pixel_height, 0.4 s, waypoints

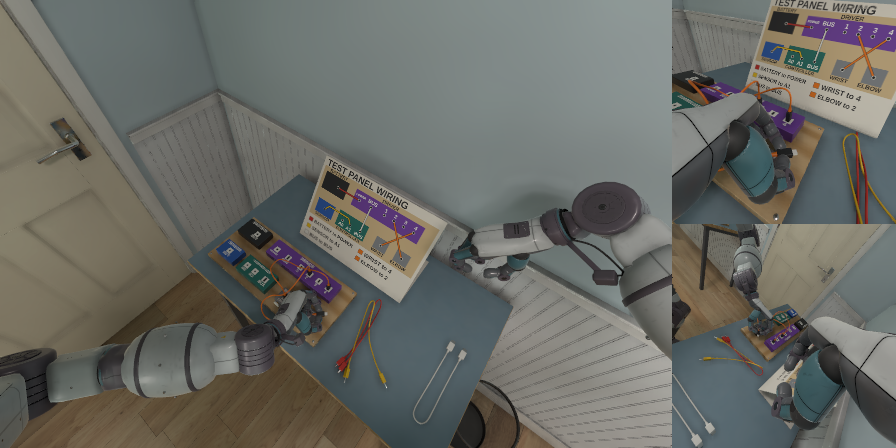R 317 575 317, 0 100 1, -96 0 28, 10, tips 25 37 133, 26 80 135, 9 55 94. L -19 873 333, 60 79 10, 11 4 -99, 0, tips 25 -42 133, 27 -70 136, 9 -55 84. Base. Camera 910, 3 80 61, 100 -3 0

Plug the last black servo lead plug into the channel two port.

R475271335500500500501t500500500i500500500m500500500 L318312051499504509500t502484492i503515491m500499494 B500500500
